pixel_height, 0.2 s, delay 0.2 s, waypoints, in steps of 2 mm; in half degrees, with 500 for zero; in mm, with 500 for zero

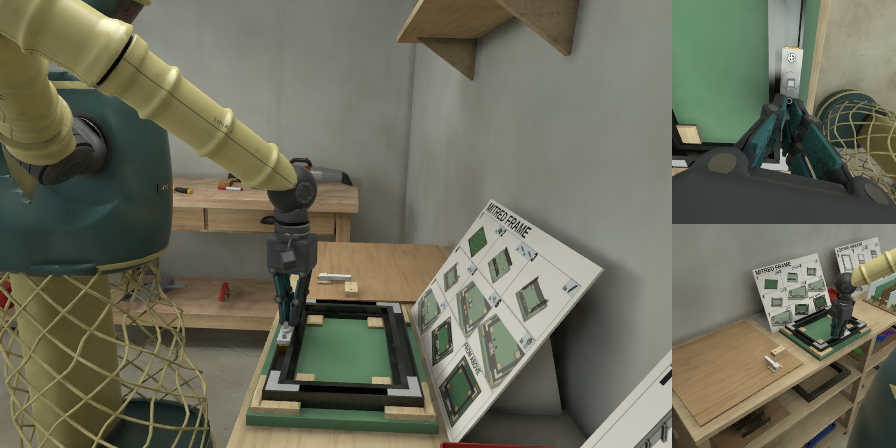R -72 363 745, 0 100 0, -96 0 28, 8. Camera 1294, 1 25 97, 100 -3 0

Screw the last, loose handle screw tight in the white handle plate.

R297312465500566499505
